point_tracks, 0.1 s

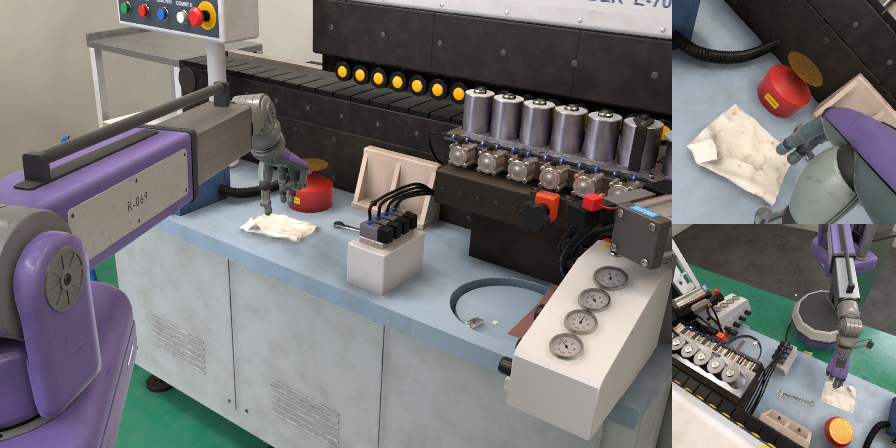R -113 -42 1428, -3 93 38, 46 -32 83, 55, tips 15 12 122, 24 83 123, 6 82 123, -9 31 78, -18 32 70. Camera 669, 2 -91 -41
0: (277.4, 142.3, 1.382)
1: (266.9, 207.2, 1.397)
2: (287.1, 195.9, 1.459)
3: (0.015, 0.012, 0.122)
4: (0.024, 0.083, 0.123)
5: (0.006, 0.082, 0.123)
6: (-0.009, 0.031, 0.078)
7: (-0.018, 0.032, 0.070)

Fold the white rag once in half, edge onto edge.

0: (277.4, 142.8, 1.396)
1: (268.0, 206.6, 1.414)
2: (286.1, 195.9, 1.471)
3: (0.015, 0.016, 0.122)
4: (0.024, 0.081, 0.123)
5: (0.006, 0.078, 0.123)
7: (-0.018, 0.032, 0.071)
